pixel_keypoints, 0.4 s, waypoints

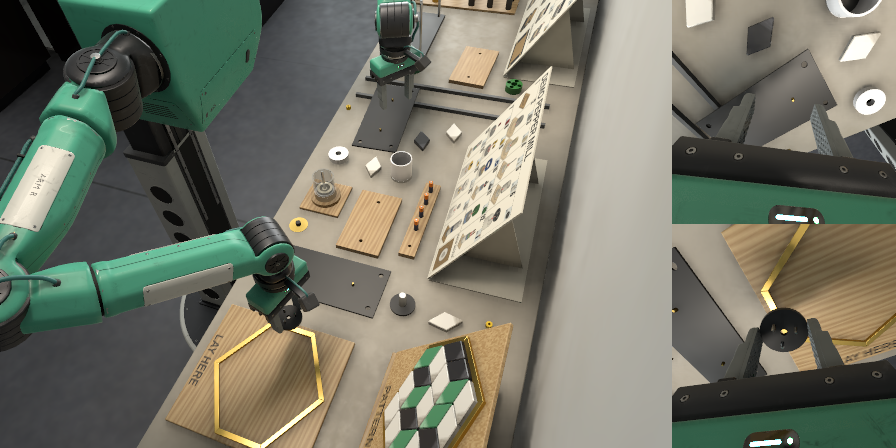R -90 168 1013, 9 64 76, -60 65 -47, 50. L 147 -308 1338, 10 64 77, -88 42 -23, 61. Base. Camera 975, -10 -64 -77

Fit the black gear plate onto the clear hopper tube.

R456472585472514577459548579 L558248500
